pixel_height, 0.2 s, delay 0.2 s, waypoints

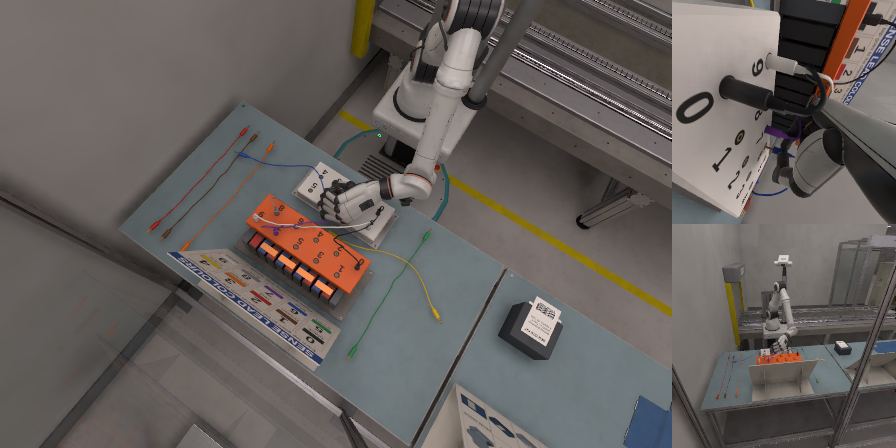R 14 1031 477, -73 44 52, -56 5 -83, 0, tips 24 51 155, 26 77 157, 9 64 89, -14 61 80, -31 59 72. Base. Camera 1113, 5 94 35, 100 -5 0

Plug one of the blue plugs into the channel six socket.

R321194077500500500500t501509496i501491495m500500501r500500501l501500500 B500500500
